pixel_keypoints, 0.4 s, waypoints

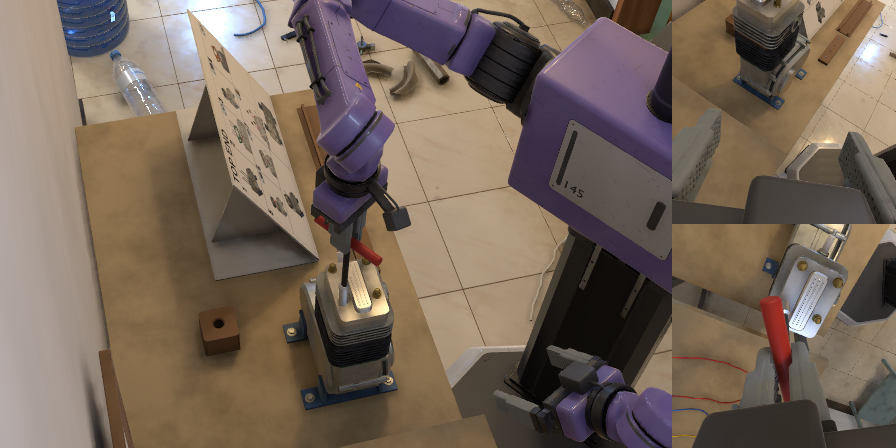R 14 17 1415, -5 60 80, 65 -59 48, 13. L 257 204 1392, -56 -15 82, 75 -51 42, 94. Base. Camera 1592, 5 -59 -80

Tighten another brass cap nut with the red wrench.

R515432499501523502519511497 L762769500 B500500500
